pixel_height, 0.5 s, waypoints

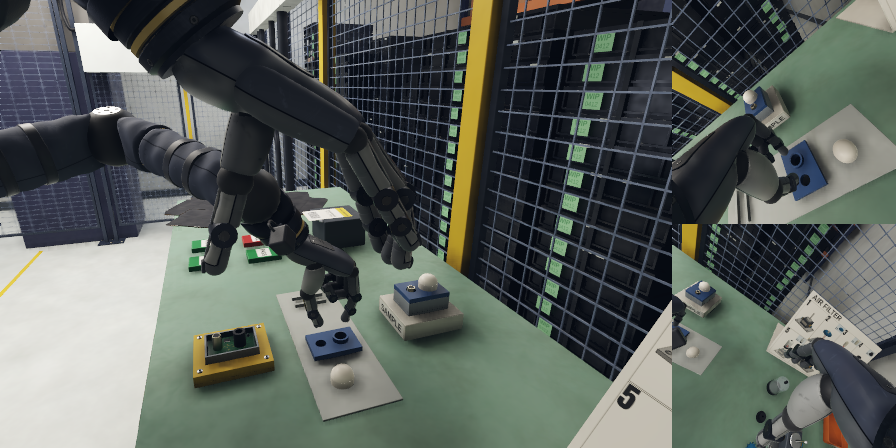R -22 106 245, 0 100 0, 97 0 25, 96, tips 15 -12 123, 21 106 124, 4 106 125, -13 107 122, -28 104 102. L -6 331 507, 0 100 0, -95 0 -32, 15, tips 15 -26 124, 15 -68 126, 6 -43 74, -10 -40 66, -21 -39 60. Camera 390, 0 34 94, 100 0 0

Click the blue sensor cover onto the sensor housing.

R303247285 L333319053500500499499t500501500i500500500m500499500r500500500l501500499
